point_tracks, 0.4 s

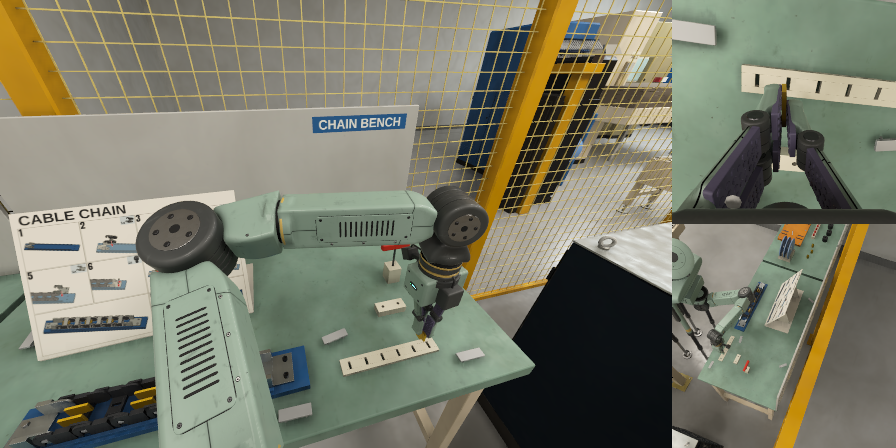R 167 197 481, 0 85 53, -94 18 -30, 3. Base. Head -20 31. Camera 502, 0 -85 -52
0: (433.4, 278.6, 0.418)
1: (425.4, 321.6, 0.484)
2: (415.5, 325.3, 0.477)
base: (0.000, 0.000, 0.000)
head: (-0.350, 0.548)

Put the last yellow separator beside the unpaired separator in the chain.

0: (370.5, 275.0, 0.386)
1: (367.4, 322.3, 0.452)
2: (360.4, 328.8, 0.439)
